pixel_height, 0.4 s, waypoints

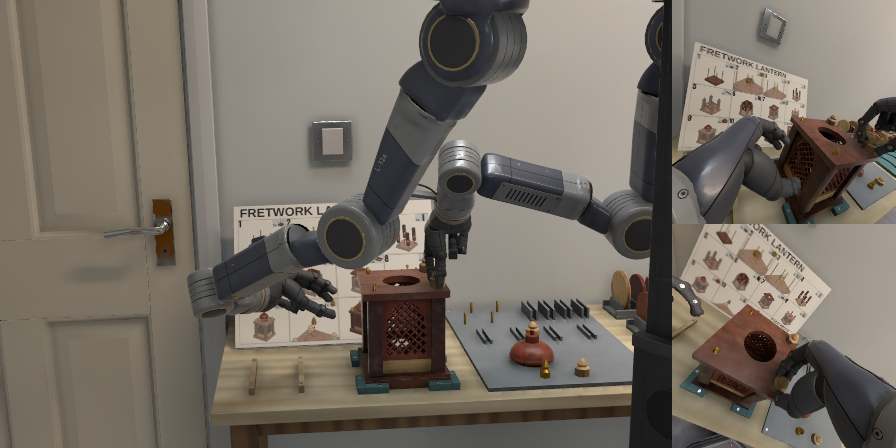R 165 392 1358, -1 100 0, -2 0 100, 18, tips 14 30 124, 23 64 125, 6 63 125, -10 43 56, -22 42 51. L -26 437 1368, 86 49 14, 3 22 -98, 51, tips 15 -14 125, 24 -80 126, 6 -80 126, -10 -40 66, -21 -39 59. Base. Camera 581, -1 21 98, 100 3 0

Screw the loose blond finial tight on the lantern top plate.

R437275189499526499485t503520493i499490497m500492496r500500500l500500500 L327302144500500500501t500500500i500500500m500500500r500500500l500500500 B500500500
